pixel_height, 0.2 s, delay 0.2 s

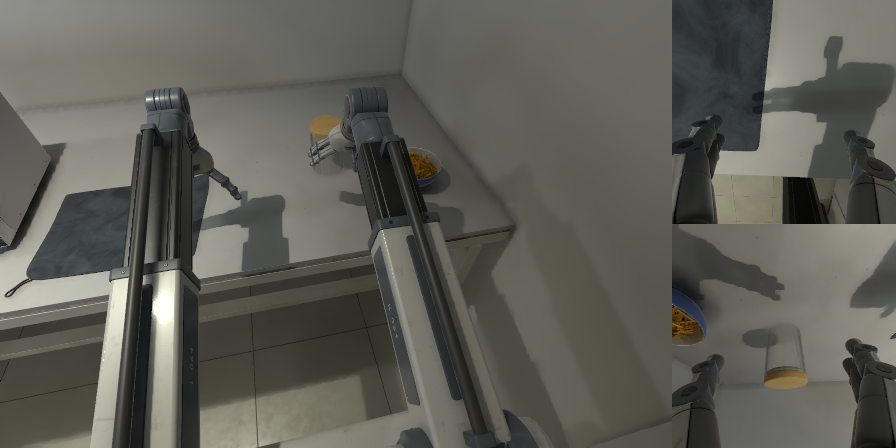R 15 500 685, -15 82 56, -97 0 -26, 126, tips 0 -75 145, 12 74 146, -12 74 146. L -317 569 592, 0 100 0, 98 0 21, 126, tips 0 75 145, 12 -74 147, -12 -74 147. Camera 666, 0 74 67, 100 0 0

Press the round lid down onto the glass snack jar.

R342154167t500500500i500500500m500500500 L205198098500500500500
